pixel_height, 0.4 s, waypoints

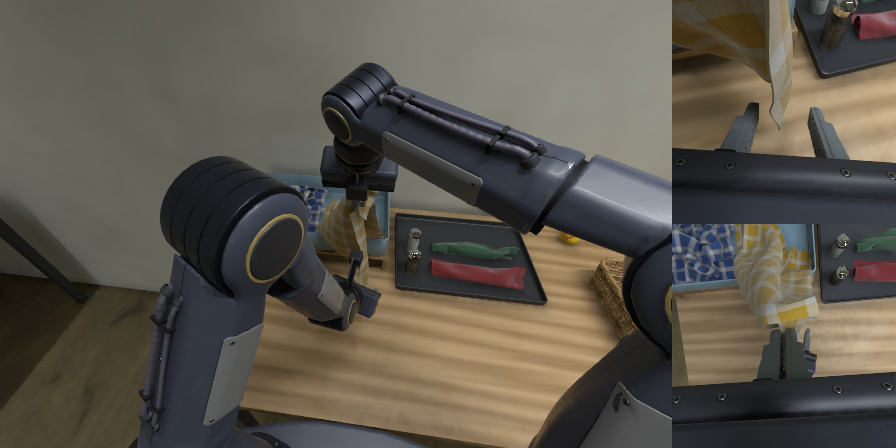R 41 352 414, 6 93 37, 99 -1 -14, 3. L 65 626 402, 33 71 63, 89 0 -46, 50. Base. Head 8 45. Camera 726, 0 71 71, 100 0 0

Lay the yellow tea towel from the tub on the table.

R358198374500500500502 L362287100500500500453 B500500500
